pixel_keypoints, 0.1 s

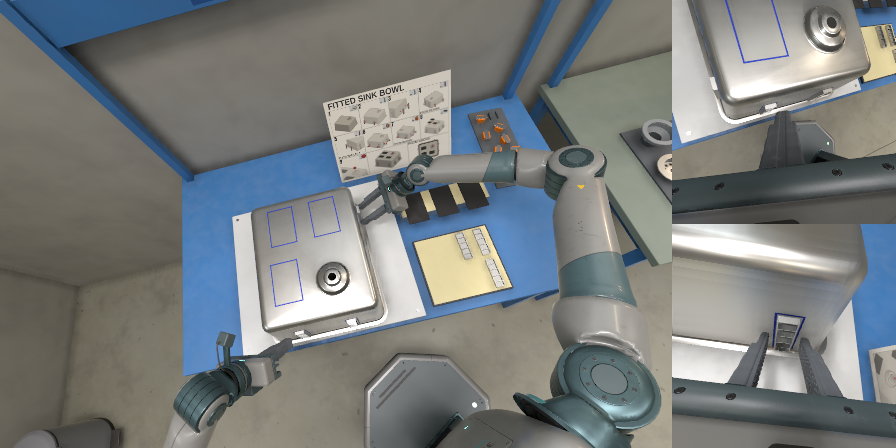R 91 -33 1052, -56 45 70, -20 -89 41, 46. L -122 298 780, 42 -3 91, 88 -23 -42, 0. Base. Camera 1018, -13 -39 -91

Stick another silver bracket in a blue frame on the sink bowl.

R554453492532495491528470493 L418710500 B500500500
